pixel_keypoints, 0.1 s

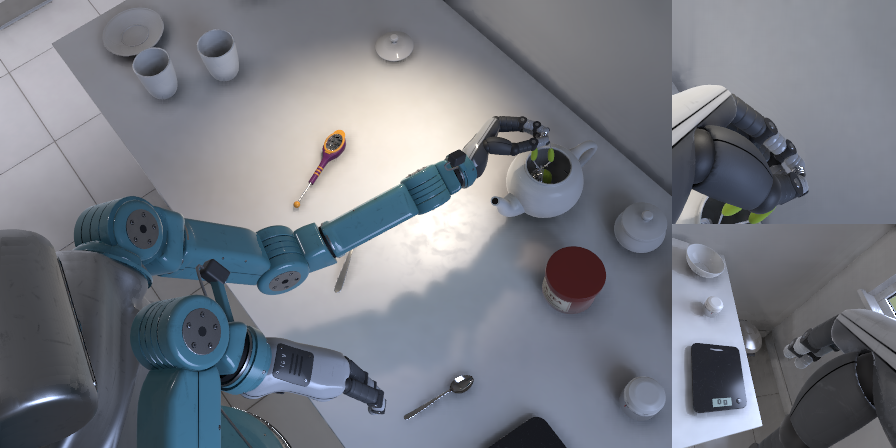R -15 186 834, 11 47 88, 98 9 -16, 96, tips 15 -12 123, 21 106 124, 4 106 125. L 353 -149 1289, 99 1 -15, -10 82 -57, 0, tips 15 -39 124, 22 -55 125, 4 -53 124. Camera 2059, -11 -47 -88

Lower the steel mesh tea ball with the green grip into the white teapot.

R471697500 L631381515701387515700374515t502486495i499510496m500504498
